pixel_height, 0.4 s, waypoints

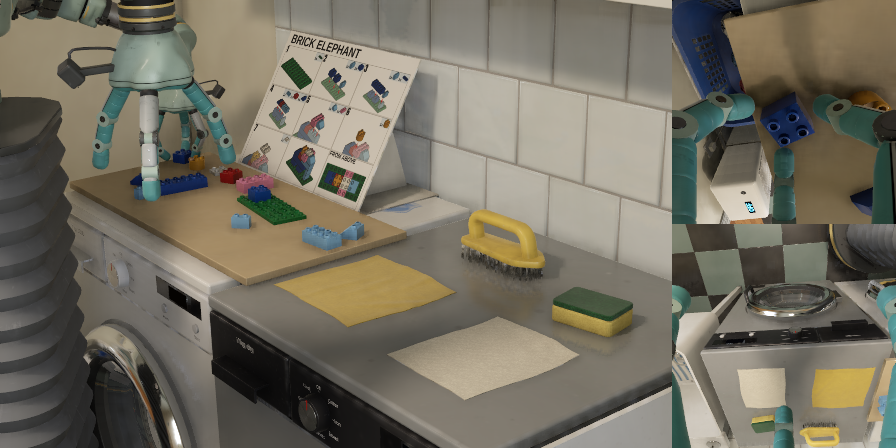R -204 346 1179, 0 100 0, -4 0 100, 142, tips 0 -82 147, 71 41 147, -71 41 147. L -338 627 2237, 0 100 0, 84 0 -55, 52, tips 0 34 147, 30 -17 147, -29 -17 146. Base. Camera 664, -1 34 94, 100 3 0

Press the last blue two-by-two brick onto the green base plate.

R159164318500500500500 L181150038500500500499t500500500i500500499m500500500 B500500500
